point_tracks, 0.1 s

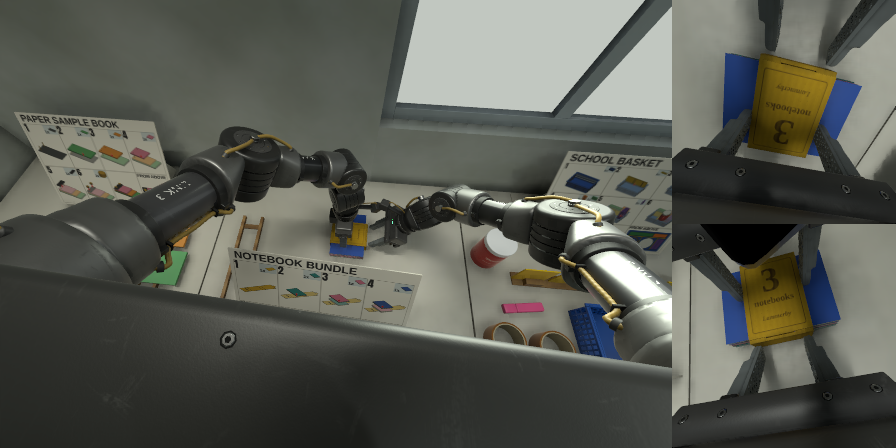R 118 36 876, -58 32 75, 12 -88 46, 50. L 28 24 876, 1 47 88, -12 88 -46, 79. Base. Head 9 62. Camera 822, 0 -47 -88
0: (401.2, 222.4, 0.786)
1: (371.7, 244.7, 0.860)
2: (373.0, 224.7, 0.893)
10: (344.7, 211.5, 0.770)
11: (342.1, 244.9, 0.853)
12: (345.4, 217.1, 0.899)
base: (0.000, 0.000, 0.000)
head: (0.149, 1.081)

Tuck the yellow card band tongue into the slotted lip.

0: (405.1, 221.4, 0.779)
1: (372.6, 242.8, 0.847)
2: (373.9, 222.6, 0.880)
10: (345.1, 211.5, 0.770)
11: (342.3, 244.2, 0.854)
12: (345.4, 217.8, 0.898)
